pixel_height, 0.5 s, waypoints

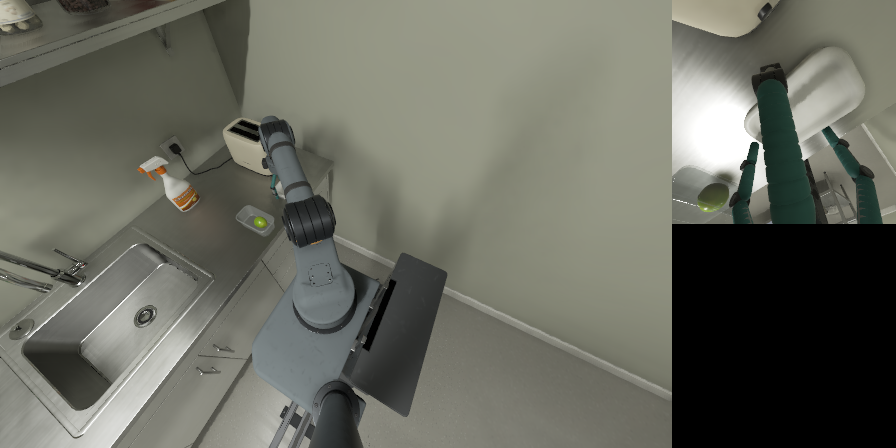R -245 838 741, 0 100 0, 47 0 88, 128. Base. Camera 847, 0 84 54, 100 0 0

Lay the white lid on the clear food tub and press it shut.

R285187007500501500500
